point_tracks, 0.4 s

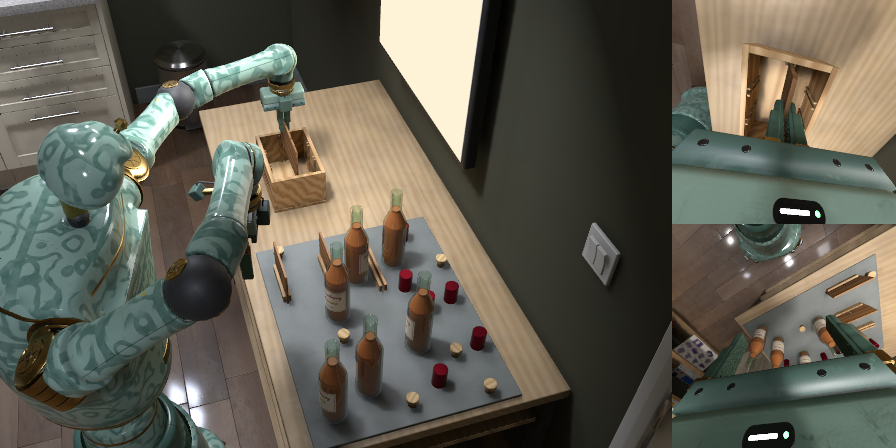R -164 49 1365, 1 72 69, -2 -69 72, 110. L -142 -268 1968, 0 72 70, 96 -20 20, 4. Base. Camera 2161, -1 -72 -69
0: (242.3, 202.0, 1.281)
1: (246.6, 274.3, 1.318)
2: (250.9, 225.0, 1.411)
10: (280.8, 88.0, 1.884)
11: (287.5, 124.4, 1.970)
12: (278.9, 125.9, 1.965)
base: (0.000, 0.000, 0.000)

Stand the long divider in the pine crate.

0: (242.6, 202.1, 1.281)
1: (246.9, 274.4, 1.318)
2: (251.1, 225.1, 1.411)
10: (281.6, 104.1, 1.919)
11: (287.5, 139.4, 2.004)
12: (280.5, 140.6, 2.000)
